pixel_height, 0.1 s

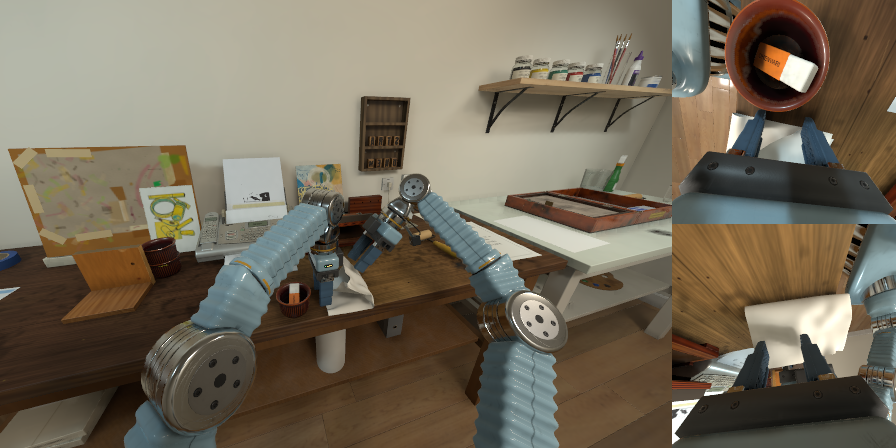R 55 315 493, -61 78 -15, 24 0 -97, 45. L -34 376 444, -3 100 -1, -31 0 95, 51. Camera 389, 0 40 92, 100 0 0

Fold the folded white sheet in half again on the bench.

R351265059500502498500 L322292010499500500500
